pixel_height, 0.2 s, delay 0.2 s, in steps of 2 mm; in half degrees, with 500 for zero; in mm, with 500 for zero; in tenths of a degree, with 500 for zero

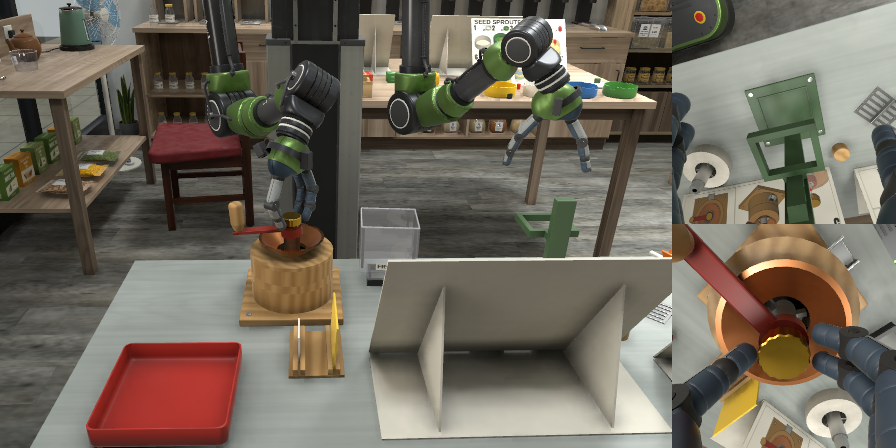R -76 440 958, 1 100 0, 57 0 82, 40, tips 0 -29 146, 12 28 147, -12 28 147. L 423 367 1080, 0 100 0, 95 0 -30, 126, tips 0 75 145, 12 -74 147, -12 -74 147. Base. Camera 1356, 1 43 90, 100 -1 0

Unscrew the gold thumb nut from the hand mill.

R290216458500502500494t500506500i500495500m500495500 L545160495 B500500500
